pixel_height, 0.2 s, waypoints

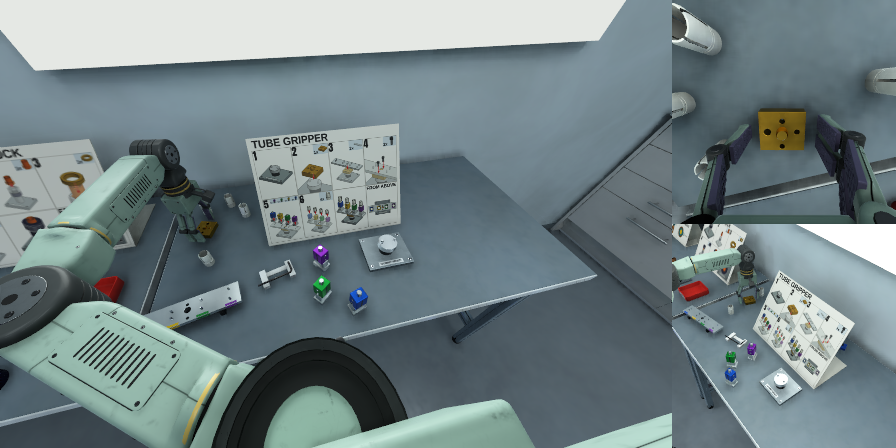R -411 520 458, 0 100 0, -7 0 -100, 80. Base. Head -12 48. Camera 545, 0 74 67, 100 0 0

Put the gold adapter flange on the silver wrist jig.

R203226022500500500500 B500500500 E500500
